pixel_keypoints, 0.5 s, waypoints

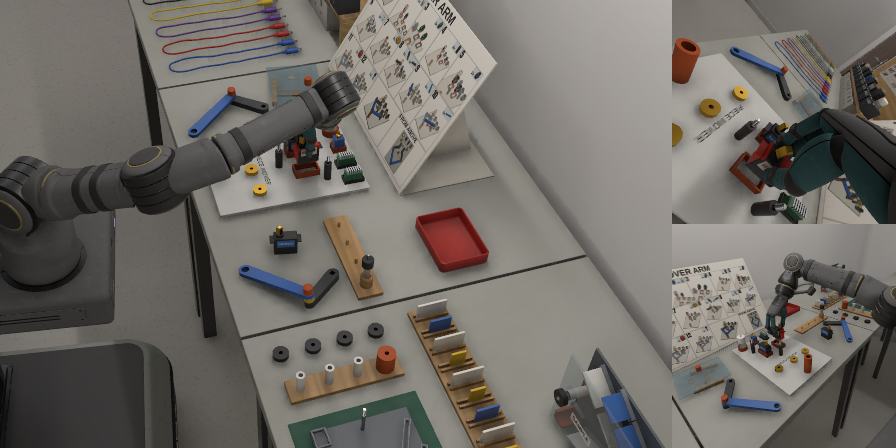R -53 -142 1640, -4 70 71, -32 -68 66, 14, tips 13 24 104, 19 50 105, 4 51 106. Camera 1134, 4 -71 -71

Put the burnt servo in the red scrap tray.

R484285471483373475481361470t503526489i498483492m500491496
